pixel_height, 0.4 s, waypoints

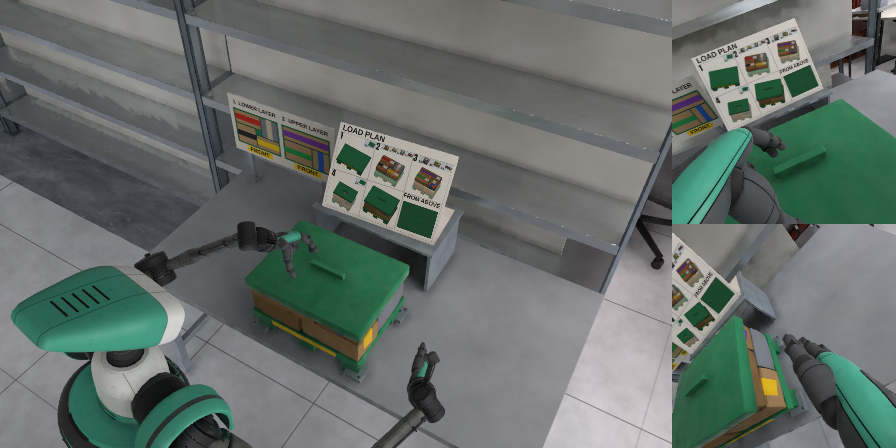R 112 1357 893, -71 27 65, 68 51 52, 30, tips 56 104 74, 27 145 95, 5 153 102, -17 145 98, -40 123 85. L -134 1294 1180, 33 94 -11, -53 9 -84, 90, tips 15 4 124, 24 -101 125, 6 -100 125, -10 -40 65, -22 -40 59. Base. Camera 1643, -2 70 72, 100 3 0

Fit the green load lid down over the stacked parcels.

R393356286500500500499t501500500i500500500m500501500l500500500 L296262355499500501506t500508499i500496499m500494500r500500501l501501501
